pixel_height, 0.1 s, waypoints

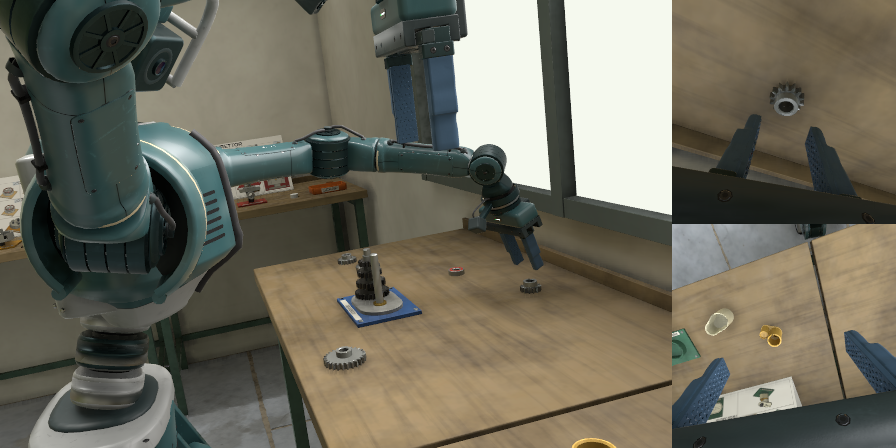R 74 44 572, 0 100 0, -15 0 99, 110. L 318 356 1161, 31 94 14, -43 0 90, 44. Base. Camera 420, -3 20 98, 99 14 0

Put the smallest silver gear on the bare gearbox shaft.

R423132376 L527271039500499500493 B500500500
